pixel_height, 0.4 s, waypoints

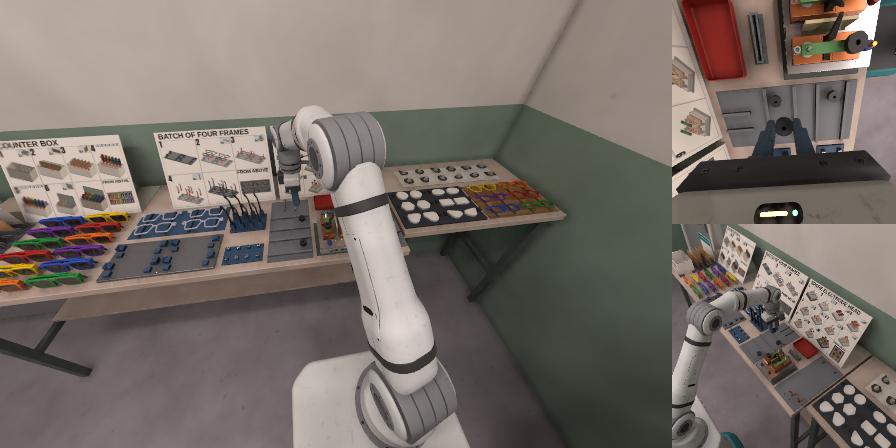R -141 494 625, 0 100 0, 15 0 -99, 24. Base. Camera 616, 0 70 71, 100 0 0

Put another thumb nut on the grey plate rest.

R288206078500597500493
